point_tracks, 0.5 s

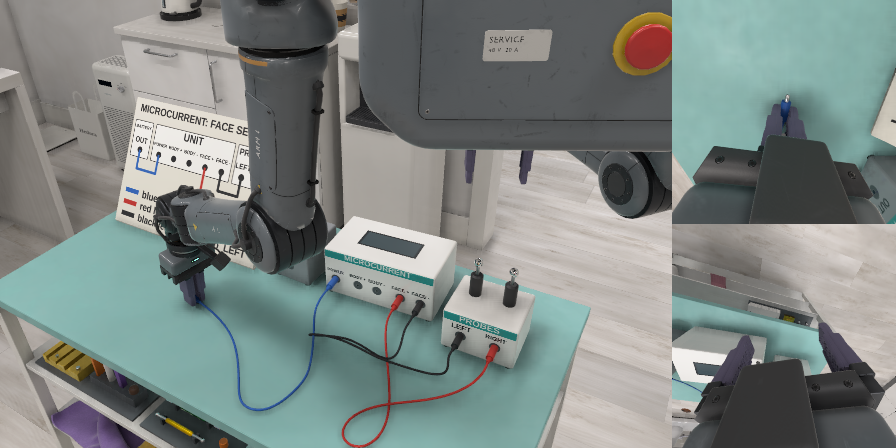R 316 -96 1177, 4 84 55, 99 2 -10, 94. L -281 142 1181, -2 80 60, 69 -42 59, 11. Base. Camera 1549, -4 -84 -55
0: (501.9, 117.9, 1.111)
1: (465.5, 174.1, 1.183)
2: (524.4, 174.9, 1.171)
10: (185.5, 247.6, 1.110)
11: (199.7, 290.7, 1.191)
12: (186.8, 298.3, 1.172)
base: (0.000, 0.000, 0.000)

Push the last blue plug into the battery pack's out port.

0: (501.8, 118.0, 1.111)
1: (465.4, 174.2, 1.183)
2: (524.3, 175.0, 1.171)
10: (185.4, 234.2, 1.093)
11: (197.9, 280.4, 1.171)
12: (188.9, 284.8, 1.160)
